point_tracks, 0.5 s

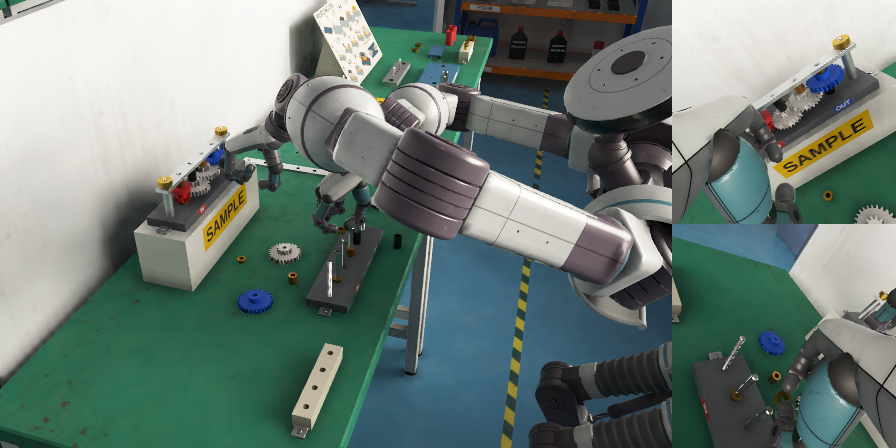R 6 13 1375, -5 84 54, -92 17 -35, 4, tips 24 40 133, 27 73 136, 9 56 78. L -177 -76 1347, -7 82 56, 95 23 -22, 16, tips 25 -32 134, 25 -84 135, 8 -55 93. Base. Camera 877, 0 -84 -55
0: (341.4, 179.8, 1.310)
1: (343.2, 228.4, 1.379)
2: (332.8, 230.3, 1.370)
3: (0.024, 0.040, 0.133)
4: (0.027, 0.073, 0.136)
5: (0.009, 0.056, 0.078)
10: (249.5, 134.3, 1.279)
11: (258.0, 188.2, 1.343)
12: (242.0, 184.4, 1.351)
13: (0.025, -0.032, 0.134)
14: (0.025, -0.084, 0.135)
15: (0.008, -0.055, 0.093)
base: (0.000, 0.000, 0.000)

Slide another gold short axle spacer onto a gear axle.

0: (344.0, 183.8, 1.315)
1: (345.3, 232.4, 1.382)
2: (336.7, 234.1, 1.375)
3: (0.026, 0.056, 0.126)
4: (0.030, 0.057, 0.127)
10: (249.6, 134.3, 1.279)
11: (258.1, 188.2, 1.343)
12: (242.0, 184.4, 1.351)
13: (0.025, -0.032, 0.133)
14: (0.026, -0.084, 0.135)
